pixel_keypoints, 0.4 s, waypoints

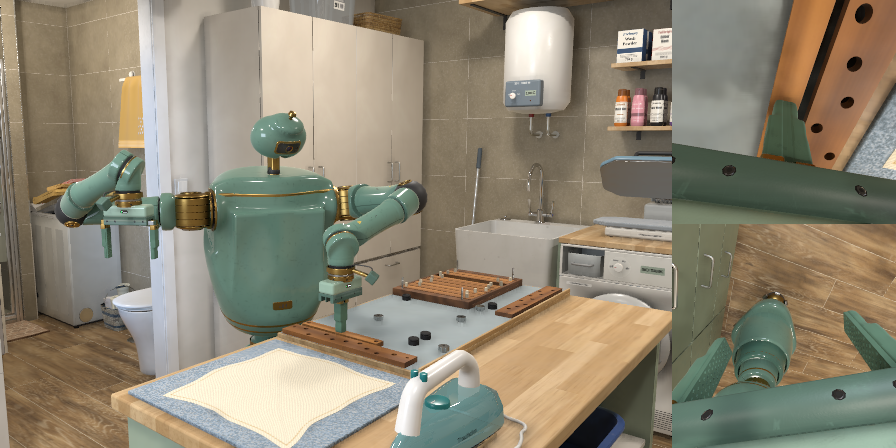R -506 73 1504, 0 99 14, -99 -2 14, 110. L 12 251 1485, 0 99 14, -65 11 -75, 0. Base. Camera 497, 0 -99 -14

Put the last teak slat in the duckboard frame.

R293470500 L507577505 B500500500
